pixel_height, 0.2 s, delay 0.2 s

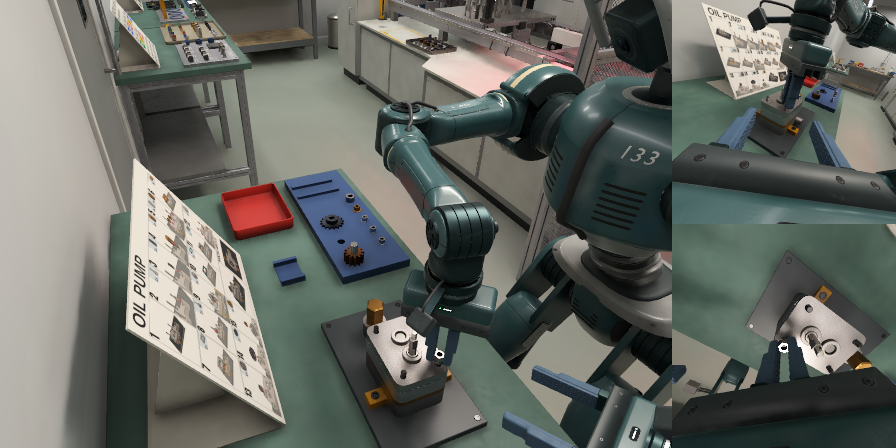R 136 520 425, 0 100 -1, -93 0 37, 12. L 222 494 333, -75 13 65, 66 1 75, 75. Base. Camera 631, -1 57 82, 100 2 0

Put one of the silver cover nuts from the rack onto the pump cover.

R439354107501500500494 L528398138 B500500500
